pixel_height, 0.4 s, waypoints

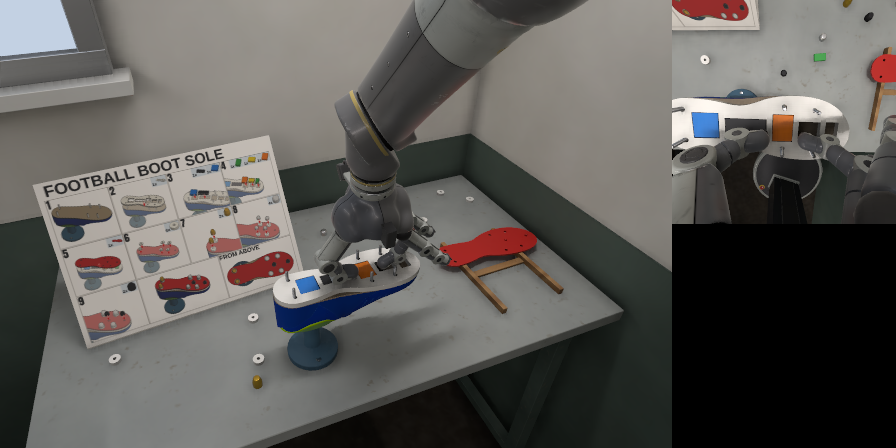R 42 490 545, 0 99 16, 93 -6 35, 34, tips 0 -30 158, 30 125 157, 0 27 161, -30 120 161. Base. Camera 656, -1 59 81, 100 2 0

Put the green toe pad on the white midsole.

R367262178500499500496t500503499i500499500m500496498r500505496
